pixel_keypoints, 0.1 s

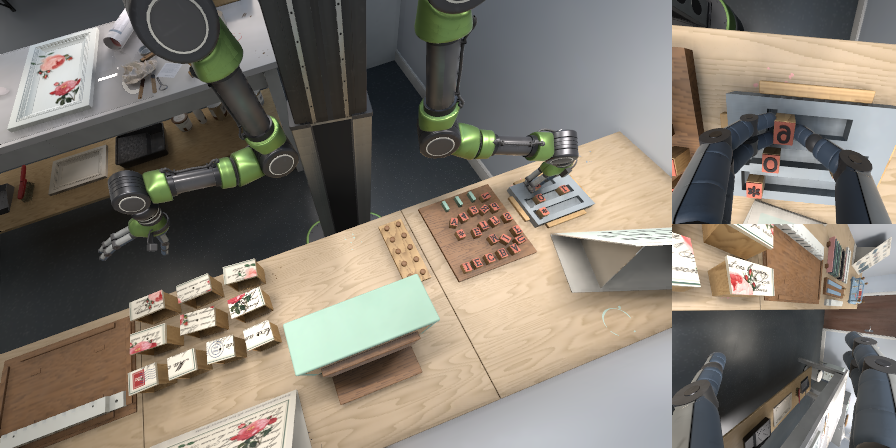R -553 77 828, -61 64 47, -64 -5 -77, 126, tips 0 -75 146, 12 74 147, -12 74 147. L 679 -135 1013, 4 41 91, 94 -31 10, 18, tips 0 18 145, 12 -17 146, -12 -17 146. Base. Camera 1799, -10 -45 -89

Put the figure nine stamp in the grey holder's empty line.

R315498500329539500269541500i500500500m500500500 L718407506700438503694441505t500493498i500505499m500505499
